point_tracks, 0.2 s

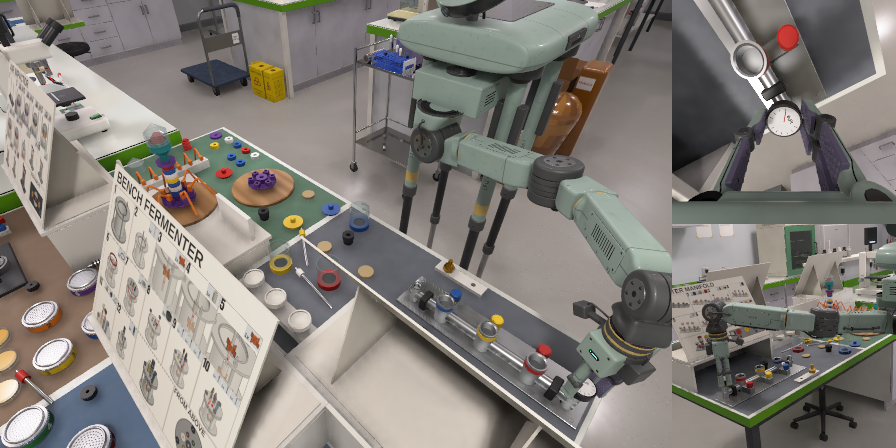R 433 282 646, 1 75 66, 97 -18 18, 42. Base. Camera 729, -2 -75 -66
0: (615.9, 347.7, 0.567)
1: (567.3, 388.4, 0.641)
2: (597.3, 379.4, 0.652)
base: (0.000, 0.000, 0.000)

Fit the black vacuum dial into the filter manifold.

0: (615.5, 348.5, 0.567)
1: (563.7, 389.8, 0.641)
2: (600.2, 378.7, 0.654)
